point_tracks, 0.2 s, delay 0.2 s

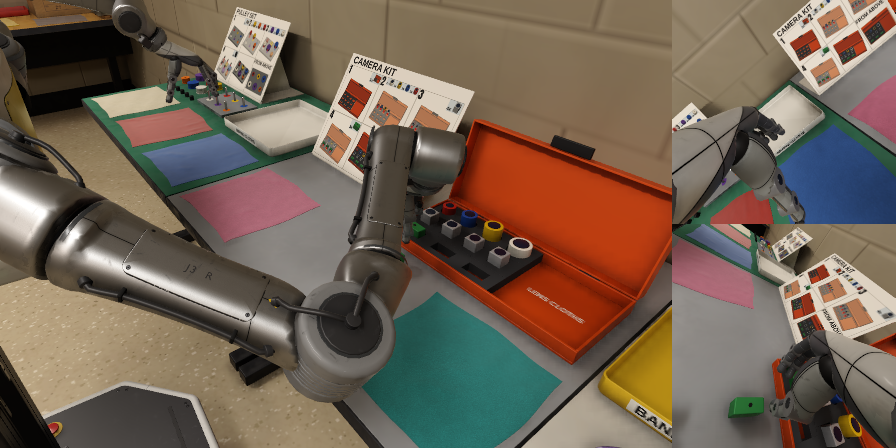R 128 7 895, 0 83 56, -7 -56 83, 40, tips 14 22 134, 26 79 135, 7 79 135, -11 43 71. L -388 -348 1246, 0 83 56, -85 29 -44, 104, tips 9 10 133, 25 -112 135, 6 -113 135, -11 -113 131. Base. Camera 585, 0 -83 -56
0: (406.3, 171.5, 0.828)
1: (404.1, 235.7, 0.870)
2: (398.2, 218.1, 0.920)
3: (0.014, 0.022, 0.134)
4: (0.026, 0.079, 0.135)
5: (0.007, 0.079, 0.135)
6: (-0.011, 0.043, 0.071)
10: (183.3, 47.7, 1.180)
11: (168.4, 98.1, 1.219)
12: (213.6, 90.2, 1.273)
13: (0.009, 0.010, 0.133)
14: (0.025, -0.112, 0.135)
15: (0.006, -0.113, 0.135)
16: (-0.011, -0.113, 0.131)
base: (0.000, 0.000, 0.000)

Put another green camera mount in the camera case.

0: (402.5, 176.8, 0.815)
1: (404.8, 241.1, 0.859)
2: (390.5, 224.0, 0.906)
5: (0.007, 0.078, 0.135)
10: (183.3, 47.7, 1.179)
11: (168.4, 98.1, 1.219)
12: (213.5, 90.1, 1.274)
